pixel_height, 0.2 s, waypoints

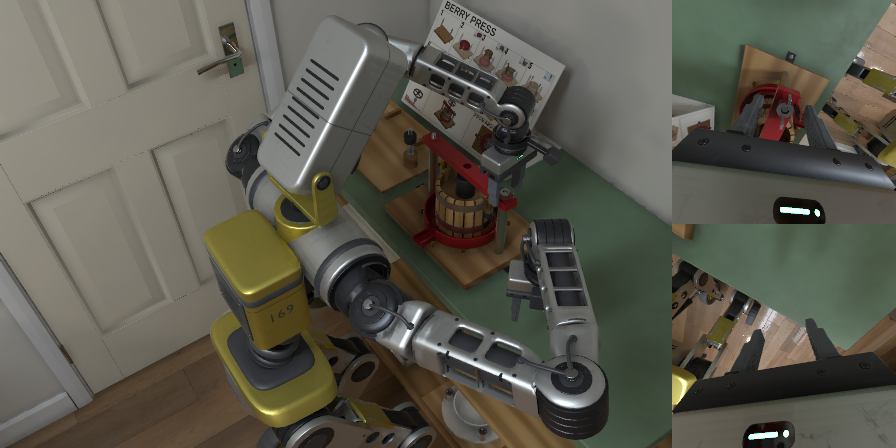R 262 1047 747, 0 100 0, 97 0 -26, 58. L 249 996 1017, 0 100 0, -77 0 -64, 56. Base. Camera 1198, -7 72 69, 100 9 0

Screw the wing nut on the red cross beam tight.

R534316151 L505190203500501500460 B500500500
